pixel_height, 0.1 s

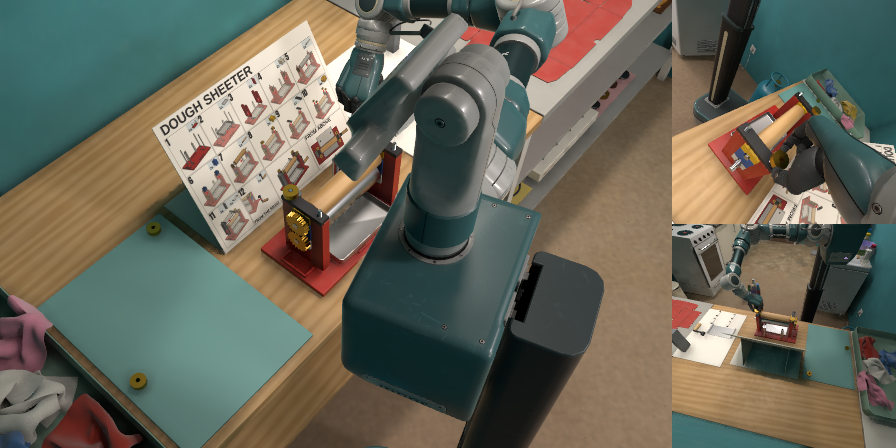R 62 1011 1025, 0 100 0, -35 0 -94, 13, tips 14 28 124, 15 65 125, 6 45 63, -10 42 56, -22 42 51. Base. Camera 1220, 0 80 60, 100 0 0

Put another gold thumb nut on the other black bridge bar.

R365119208500500500487t502511497i502488497m500499500r500499501l500500500 B500500500
